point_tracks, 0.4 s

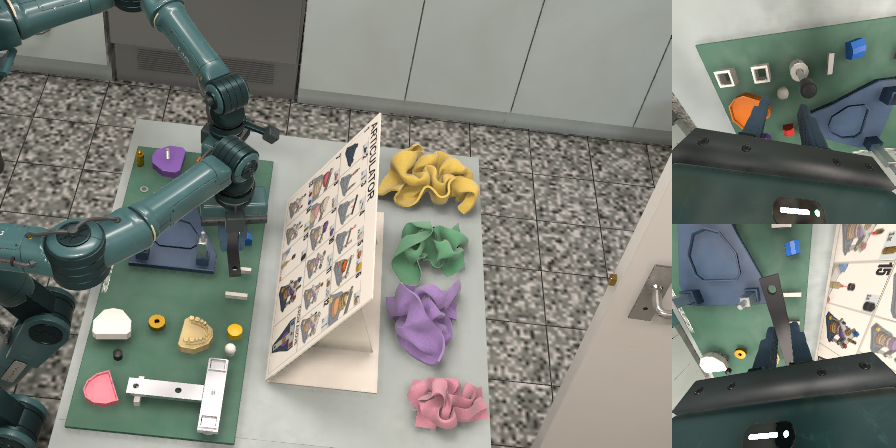R -181 33 1850, -10 66 75, 98 -5 17, 19. L -212 -92 2018, -10 66 75, -39 66 -64, 40. Base. Camera 1543, 10 -66 -75
0: (232.8, 195.2, 1.760)
1: (220.0, 242.2, 1.847)
2: (242.3, 241.1, 1.853)
10: (225.3, 129.3, 1.929)
11: (216.5, 184.9, 1.999)
12: (231.0, 164.9, 2.037)
base: (0.000, 0.000, 0.000)

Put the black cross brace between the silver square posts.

0: (220.3, 185.8, 1.754)
1: (213.4, 234.4, 1.840)
2: (224.4, 231.4, 1.847)
10: (225.3, 129.1, 1.928)
11: (216.4, 184.7, 1.999)
12: (230.9, 164.8, 2.037)
